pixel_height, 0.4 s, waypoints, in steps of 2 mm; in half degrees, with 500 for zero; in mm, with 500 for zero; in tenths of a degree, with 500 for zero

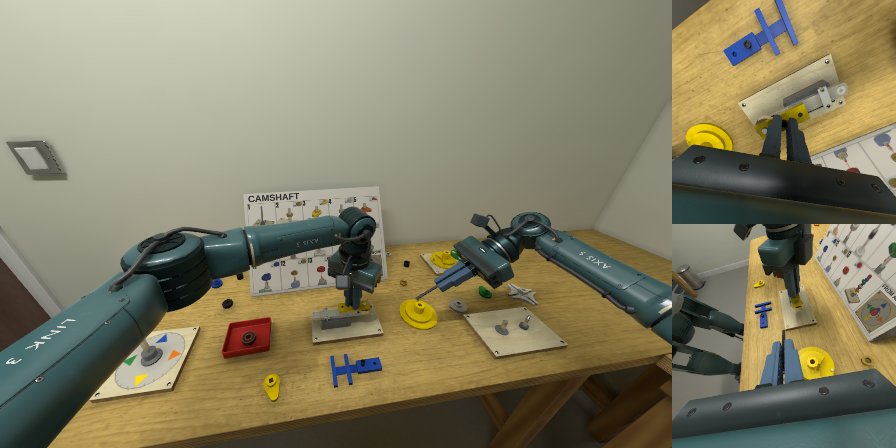R 237 347 382, -81 58 -13, -15 1 99, 4. L 40 414 392, 0 100 1, -85 0 53, 9. Base. Camera 1311, 0 46 89, 100 0 0

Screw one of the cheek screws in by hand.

R441283482500500500496 L352301449500500500508 B500500500
